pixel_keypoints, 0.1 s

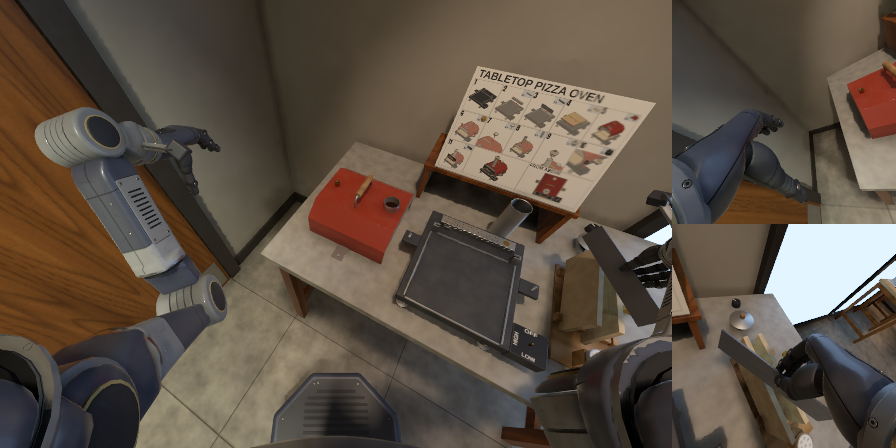R 687 103 600, -8 47 88, 99 -5 12, 0, tips 16 41 124, 22 54 125, 4 52 125, -12 50 122, -28 50 110. L -294 -126 574, 4 42 91, -17 90 -41, 96, tips 15 12 123, 21 -106 124, 4 -106 125, -13 -107 122, -28 -104 102. Base. Head 0 53. Camera 762, 0 -59 -80

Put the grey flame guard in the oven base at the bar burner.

R830518524766552516771550519t495525487i498482491m500494497r501496498l500500500 L336354500358447500378385500 B500500500 E500500
